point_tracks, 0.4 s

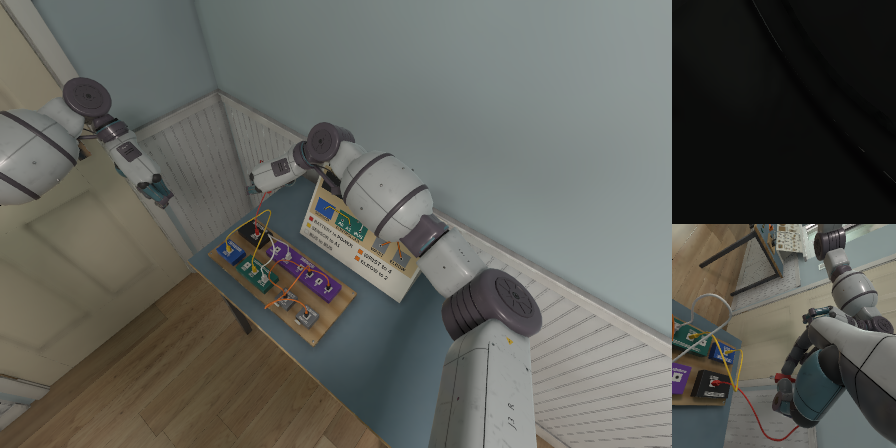R -187 -101 829, -37 9 93, -88 28 -38, 0, tips 26 43 133, 28 70 136, 9 56 79. L -459 -60 791, -3 60 80, -82 -47 33, 10, tips 24 -37 133, 26 -79 136, 8 -55 93. Base. Camera 910, 3 -61 -80
0: (273.6, 175.1, 0.718)
1: (269.0, 184.7, 0.833)
2: (261.8, 186.5, 0.825)
3: (0.026, 0.043, 0.133)
4: (0.028, 0.070, 0.136)
5: (0.009, 0.056, 0.079)
10: (132.8, 164.3, 0.695)
11: (152.2, 197.0, 0.796)
12: (159.6, 202.3, 0.786)
13: (0.024, -0.037, 0.133)
14: (0.026, -0.079, 0.136)
15: (0.008, -0.055, 0.093)
base: (0.000, 0.000, 0.000)

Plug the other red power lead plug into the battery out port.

0: (286.9, 188.1, 0.737)
1: (272.1, 190.3, 0.843)
2: (265.7, 192.9, 0.833)
3: (0.027, 0.052, 0.129)
4: (0.029, 0.061, 0.131)
13: (0.024, -0.036, 0.133)
15: (0.008, -0.054, 0.094)
